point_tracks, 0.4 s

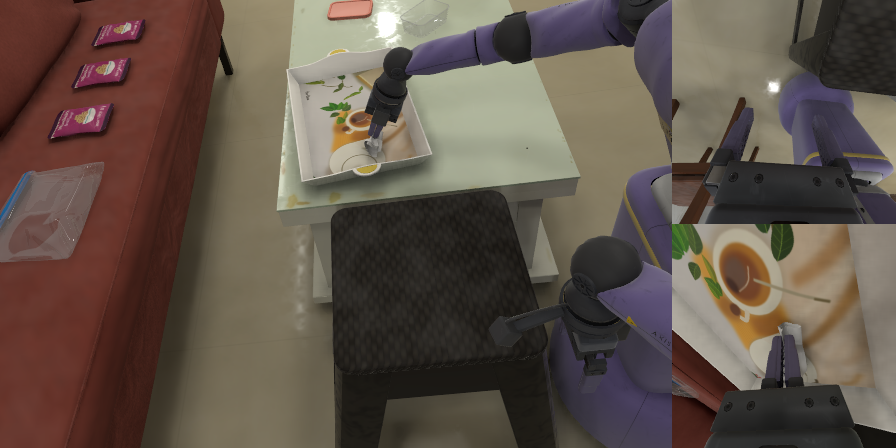R 83 -201 1231, -22 58 79, 95 32 3, 2. L 294 159 697, 16 65 74, -2 -75 66, 68. Camera 826, -16 -65 -74
0: (390.0, 86.9, 1.136)
1: (369.0, 127.8, 1.231)
2: (378.5, 131.1, 1.231)
10: (593.9, 299.4, 0.607)
11: (566.1, 322.2, 0.726)
12: (587.9, 387.5, 0.668)

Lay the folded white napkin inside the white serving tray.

0: (389.5, 89.3, 1.141)
1: (368.8, 129.8, 1.236)
2: (377.5, 132.9, 1.236)
10: (594.1, 299.6, 0.607)
11: (566.2, 322.3, 0.726)
12: (588.0, 387.6, 0.668)
